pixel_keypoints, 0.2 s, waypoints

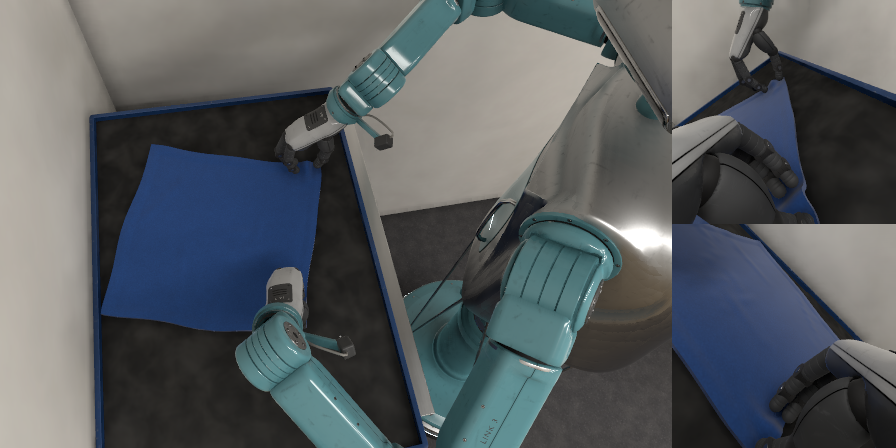R -55 -108 1002, -9 46 88, -98 12 -17, 25, tips 14 25 125, 21 65 126, 4 66 125. L -60 130 878, 9 38 92, 17 90 -39, 26, tips 16 -25 125, 21 -66 125, 4 -67 125. Camera 1820, 7 -46 -89

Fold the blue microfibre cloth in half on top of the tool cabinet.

R470351505476409503457413505t501506500i500494500m500495500 L447589506463637507458603503t499495500i500505500m500505500
